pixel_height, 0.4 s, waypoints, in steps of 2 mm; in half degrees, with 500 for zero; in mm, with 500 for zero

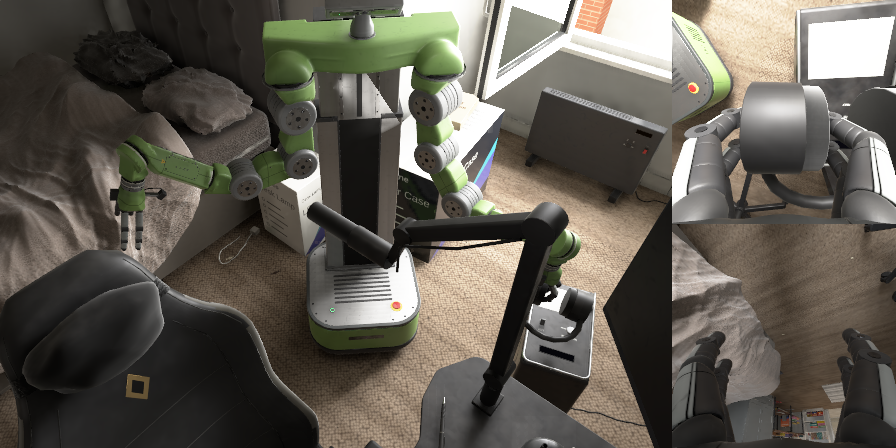R -631 989 963, -36 92 -16, 41 0 -91, 126, tips 18 -74 147, 18 74 147, -18 74 147, -18 -74 147. L 565 1263 918, -2 99 13, 89 8 -45, 59, tips 18 38 146, 18 -37 146, -18 -37 146, -18 38 146. Camera 1879, -3 72 70, 100 4 0

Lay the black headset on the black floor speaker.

R126227446 L552282305515491483485t500474493i500538488m500538488r500462488
